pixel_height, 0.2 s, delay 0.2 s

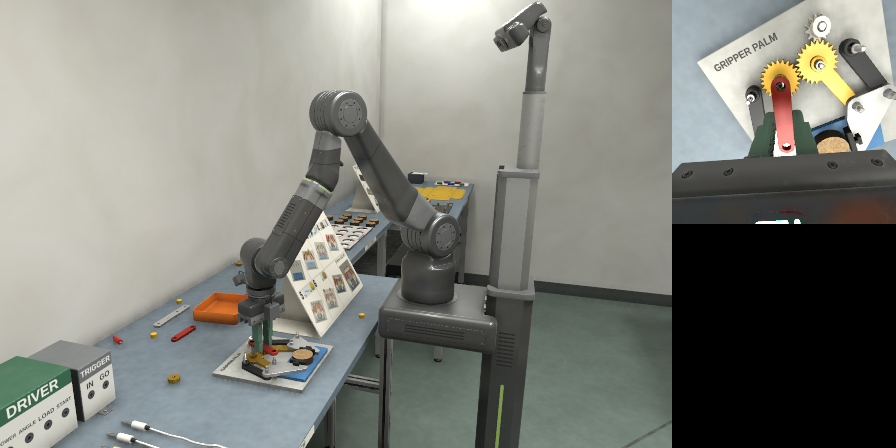R -175 578 1123, 0 100 0, 62 0 78, 19. Base. Camera 644, 0 24 97, 100 0 0

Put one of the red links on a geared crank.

R263345064500501500482 B500500500
